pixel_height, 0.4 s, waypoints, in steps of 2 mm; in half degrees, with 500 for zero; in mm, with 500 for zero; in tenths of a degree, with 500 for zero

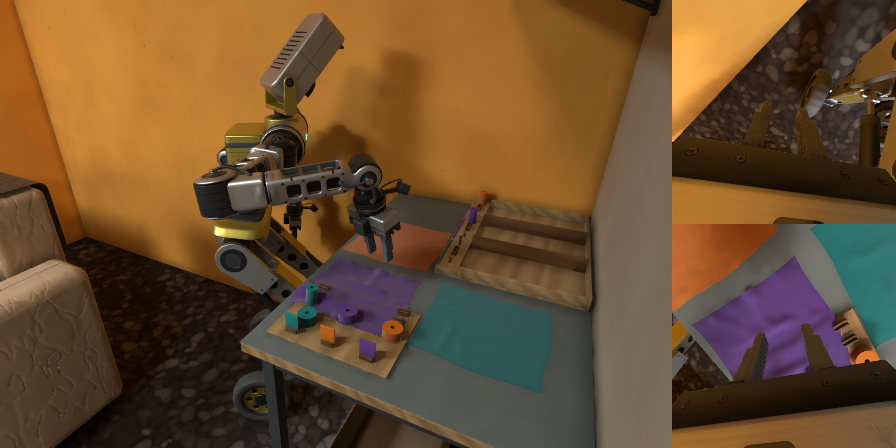R 96 466 815, 20 97 16, 65 -1 -76, 42. L -185 811 1546, -9 99 14, 14 15 -98, 30. Base. Camera 1321, 0 44 90, 100 1 0

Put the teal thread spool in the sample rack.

R332264422501488500500 L293236255 B500500500
